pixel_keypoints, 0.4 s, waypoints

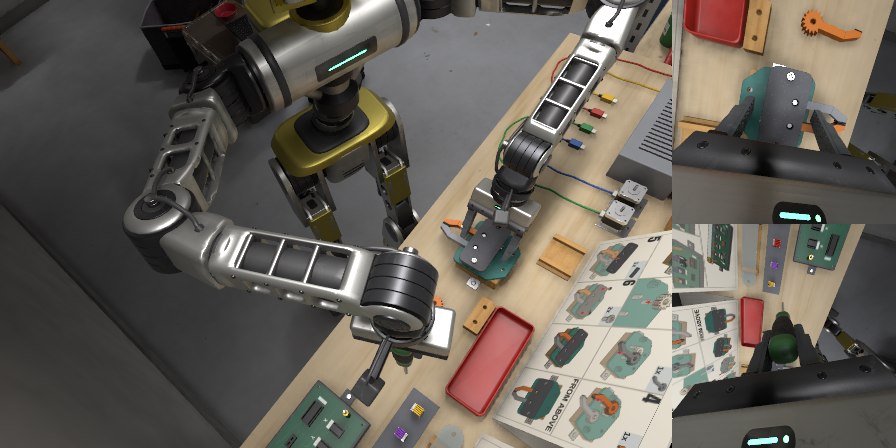R 91 163 597, 15 48 86, -95 -16 25, 29. L 295 36 876, -9 72 69, -77 -49 41, 79. Base. Camera 881, -15 -49 -86

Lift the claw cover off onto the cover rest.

R565639500574682506559676493 L669457500633513492663539508 B500500500
